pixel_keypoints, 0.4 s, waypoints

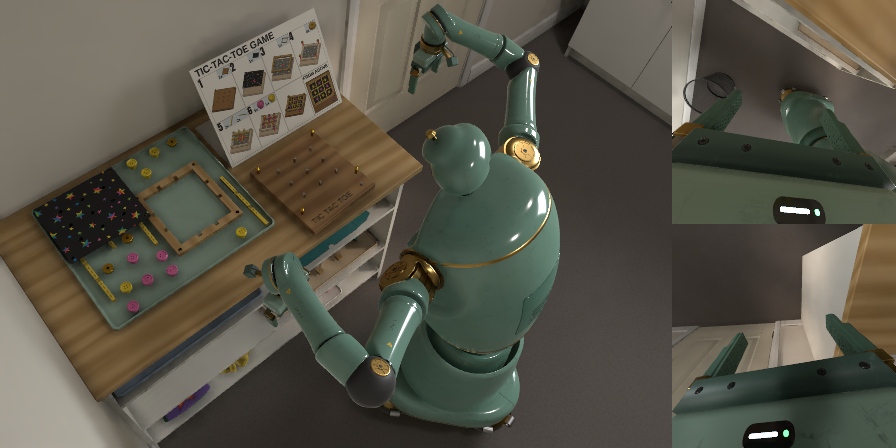R 261 -433 1770, -5 52 85, -64 64 -43, 110. L -112 187 1415, -1 41 91, 58 -74 34, 110. Base. Camera 1386, 5 -53 -85

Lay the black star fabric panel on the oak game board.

R594236500598265500573300500 L426590524452562516425630539 B500500500
